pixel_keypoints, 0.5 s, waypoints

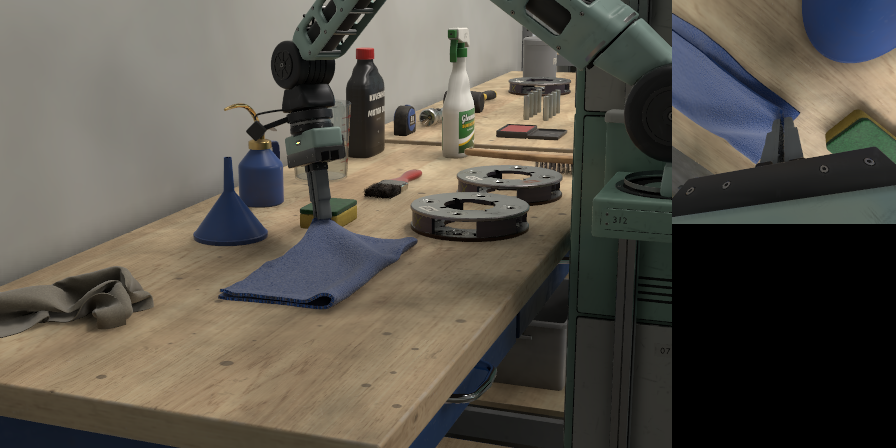R -21 -19 1687, 13 99 0, -41 5 91, 4. Camera 432, -2 -97 -24

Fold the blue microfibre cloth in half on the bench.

R474382508487497506480499509
